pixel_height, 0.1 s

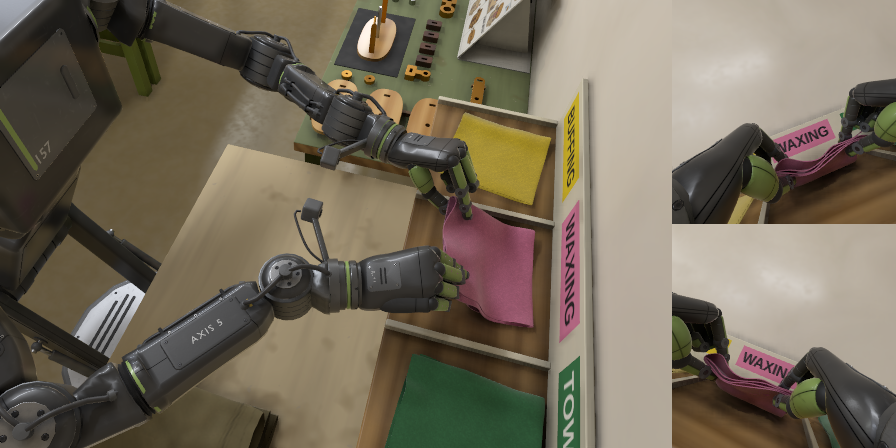R 180 580 327, 80 57 19, 60 -79 -16, 0, tips 15 36 126, 16 53 126, 6 45 63, -10 43 56, -22 42 51. L 206 578 433, 57 60 -57, -63 76 17, 0, tips 14 -32 124, 19 -48 125, 7 -45 63, -10 -43 56, -22 -42 51. Base. Camera 896, 3 82 57, 100 -4 0

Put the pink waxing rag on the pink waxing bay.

R449277308501500502500t501515495i502486495m500500501r500500500l501499501 L458213309500500499500t501489497i500511495m500500500r499500499l500500500 B500500500
